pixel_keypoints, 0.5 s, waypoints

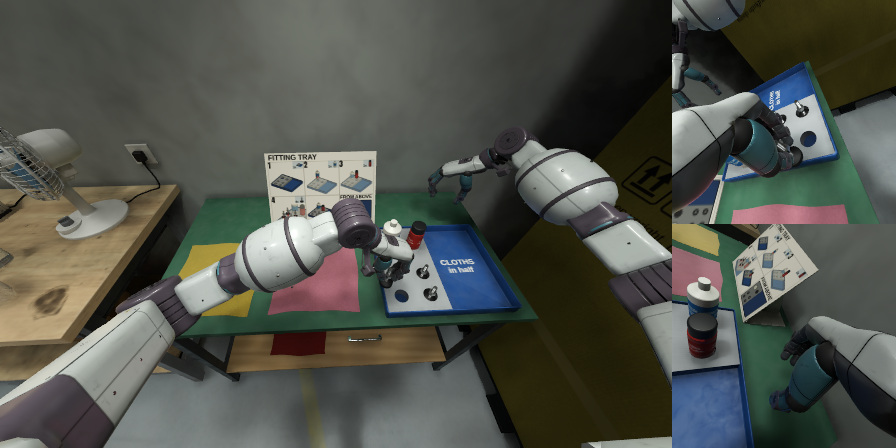R 402 -105 827, -1 70 72, -82 -41 40, 61, tips 21 17 153, 30 99 155, 6 99 155. L 150 144 644, 0 69 72, -96 20 -20, 11, tips 22 -42 153, 34 -73 155, 9 -73 154. Base. Head -3 46. Camera 680, 0 -70 -72

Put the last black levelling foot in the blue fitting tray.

R620414500616461503597452498t500500500i500500500m500500500 L579554492566590495572588490t502485496i498510497m500506498 B500500500 E500500
